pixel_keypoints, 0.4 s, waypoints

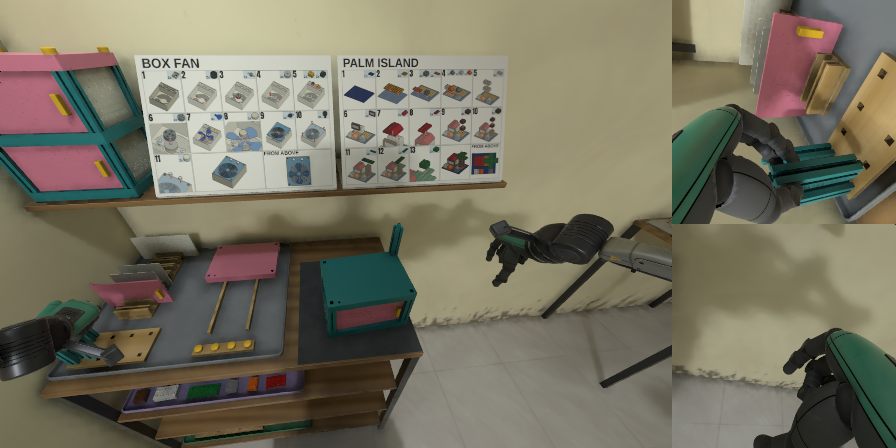R 387 109 568, -7 77 63, 29 -59 76, 44, tips 15 6 125, 15 87 125, 6 43 75, -10 40 66, -21 39 60. L -573 246 503, -65 64 42, 10 61 -79, 15, tips 15 -32 124, 24 -61 126, 7 -61 125, -10 -41 57, -22 -40 52. Base. Head -6 36. Camera 1425, 0 -79 -61

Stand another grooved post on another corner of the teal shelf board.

R683510500658582495652549505t500500500i500501500m500500500r500500500l500500500 L260602450246650473254636452t502482494i498509497m499509496r499498499l500498498 B500500500
